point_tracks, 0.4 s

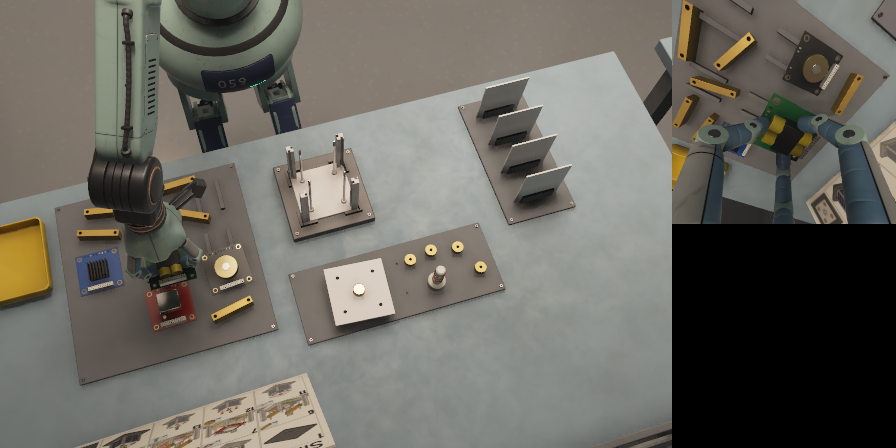R -266 53 1111, -1 42 91, 28 87 -40, 38, tips 0 -26 146, 23 12 146, -24 13 146. Base. Camera 1136, 0 -41 -91
0: (149.4, 224.8, 1.003)
1: (163.4, 240.3, 1.123)
2: (170.2, 272.8, 1.100)
3: (0.000, -0.026, 0.146)
4: (0.023, 0.012, 0.146)
5: (-0.024, 0.013, 0.146)
base: (0.000, 0.000, 0.000)

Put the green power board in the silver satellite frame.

0: (210.8, 176.0, 0.998)
1: (219.7, 200.4, 1.116)
2: (225.6, 223.9, 1.099)
3: (0.000, -0.016, 0.142)
4: (0.006, 0.004, 0.139)
5: (-0.008, 0.005, 0.139)
